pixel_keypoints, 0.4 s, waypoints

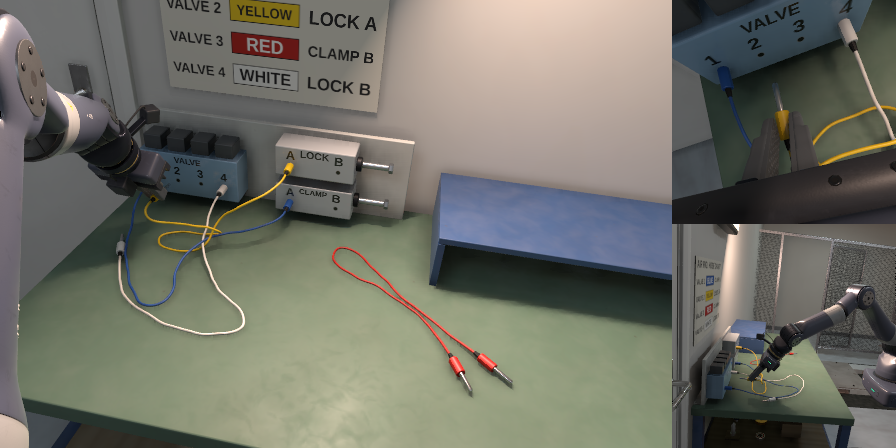R -325 -58 897, 9 36 93, 97 19 -17, 12. Base. Camera 555, 6 -83 -56

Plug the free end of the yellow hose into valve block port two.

R295408538318451532329454536 B500500500
